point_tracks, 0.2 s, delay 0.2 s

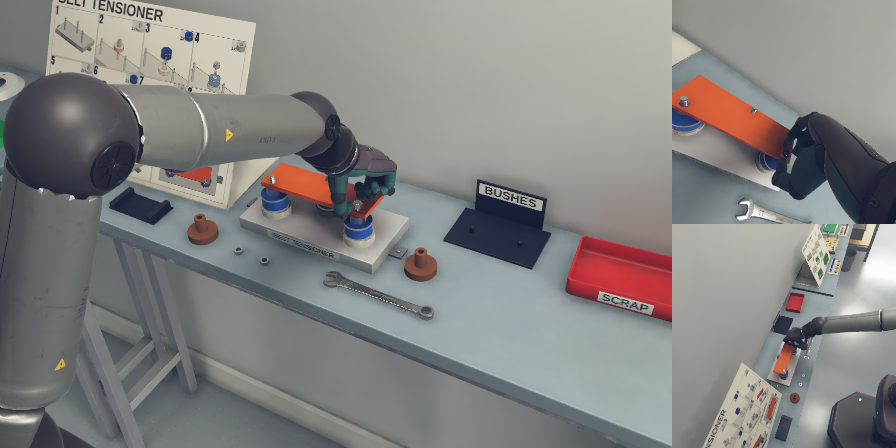R 30 -22 1089, 6 78 62, 58 -53 61, 9, tips 17 30 106, 18 64 108, 6 44 74, -10 41 64, -22 39 58. Base. Camera 1641, -6 -77 -64
0: (352.6, 137.4, 1.014)
1: (350.3, 212.7, 1.080)
2: (361.5, 202.5, 1.098)
3: (0.017, 0.030, 0.106)
4: (0.018, 0.064, 0.108)
5: (0.006, 0.044, 0.074)
6: (-0.010, 0.041, 0.064)
7: (-0.022, 0.039, 0.058)
base: (0.000, 0.000, 0.000)

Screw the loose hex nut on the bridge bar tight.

0: (353.8, 135.0, 1.012)
1: (360.5, 210.3, 1.078)
2: (354.7, 198.9, 1.099)
3: (0.018, 0.030, 0.106)
5: (0.006, 0.043, 0.073)
6: (-0.010, 0.041, 0.065)
7: (-0.021, 0.039, 0.060)
